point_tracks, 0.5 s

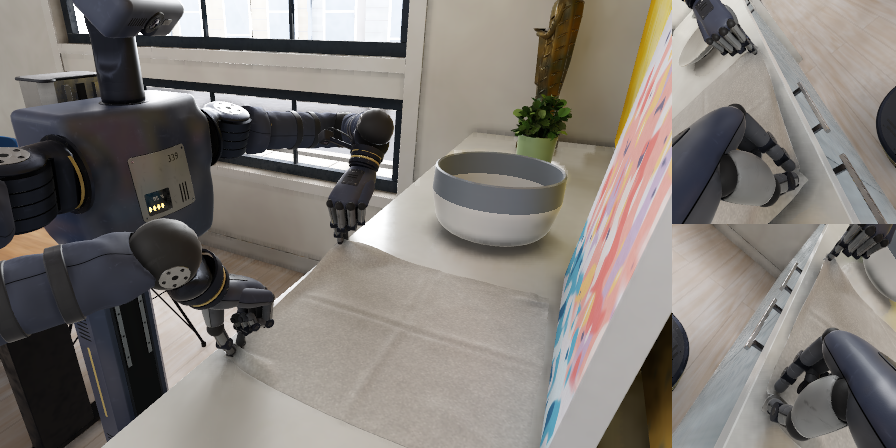R -140 167 638, 0 91 42, 47 -37 80, 1, tips 15 35 123, 16 57 125, 7 44 72, -10 41 64, -21 40 58. L 13 24 889, -1 91 40, 47 -35 81, 0, tips 14 -39 125, 16 -53 126, 7 -45 63, -10 -43 56, -22 -42 51. Camera 428, 1 -91 -41
0: (227.0, 267.4, 0.588)
1: (230.7, 345.7, 0.630)
2: (240.2, 337.2, 0.646)
3: (0.015, 0.035, 0.123)
4: (0.016, 0.057, 0.125)
5: (0.007, 0.044, 0.072)
6: (-0.010, 0.041, 0.064)
7: (-0.021, 0.040, 0.058)
10: (342.3, 176.6, 0.841)
11: (343.7, 233.2, 0.897)
12: (339.1, 237.0, 0.881)
13: (0.014, -0.039, 0.125)
14: (0.016, -0.053, 0.126)
15: (0.007, -0.045, 0.063)
16: (-0.010, -0.043, 0.056)
17: (-0.022, -0.042, 0.051)

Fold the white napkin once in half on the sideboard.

0: (229.5, 266.8, 0.592)
1: (233.1, 344.5, 0.634)
2: (242.2, 336.3, 0.650)
3: (0.016, 0.040, 0.122)
4: (0.017, 0.052, 0.123)
5: (0.007, 0.044, 0.066)
6: (-0.010, 0.041, 0.058)
7: (-0.020, 0.041, 0.054)
10: (342.5, 176.7, 0.841)
11: (343.9, 233.3, 0.897)
12: (339.2, 237.1, 0.881)
13: (0.015, -0.051, 0.121)
14: (0.018, -0.044, 0.122)
16: (-0.010, -0.043, 0.055)
17: (-0.021, -0.041, 0.051)
